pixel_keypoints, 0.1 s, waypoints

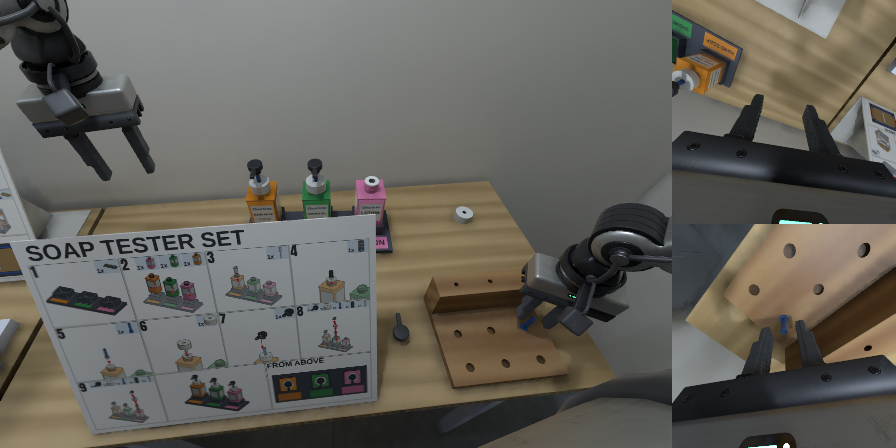R 331 151 504, 0 66 75, -91 -31 27, 30. L -313 -85 456, 0 66 75, -96 21 -19, 50. Base. Head -17 49. Camera 538, 0 -66 -75

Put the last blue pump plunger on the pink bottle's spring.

R738582514712647510680629511 L239293501265420500316408499 B500500500 E502500
